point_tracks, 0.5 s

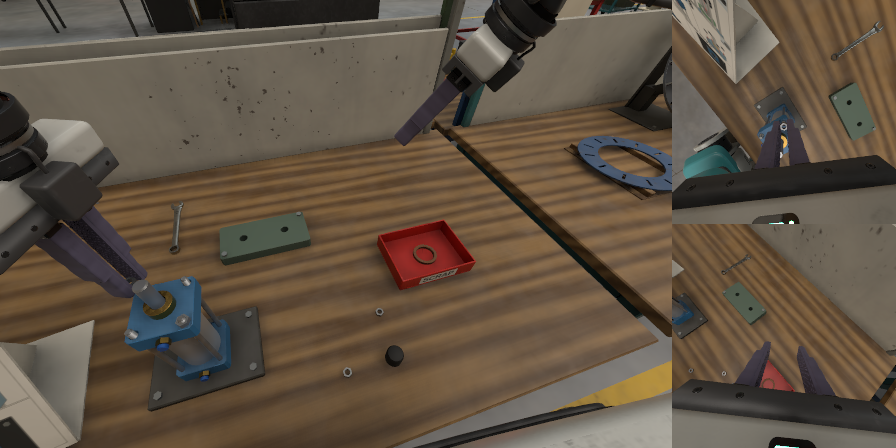R 126 -160 459, -42 38 83, 55 -62 56, 50. L -245 65 324, 0 67 74, 12 -74 66, 12. Base. Camera 493, 0 -67 -74
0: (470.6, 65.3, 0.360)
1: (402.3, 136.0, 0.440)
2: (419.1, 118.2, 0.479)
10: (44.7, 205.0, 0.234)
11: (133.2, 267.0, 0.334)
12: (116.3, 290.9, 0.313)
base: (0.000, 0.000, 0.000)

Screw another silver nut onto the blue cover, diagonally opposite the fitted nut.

0: (470.7, 65.4, 0.360)
1: (402.5, 136.0, 0.440)
2: (419.2, 118.3, 0.479)
10: (58.2, 216.1, 0.243)
11: (137.8, 277.5, 0.339)
12: (127.7, 292.3, 0.326)
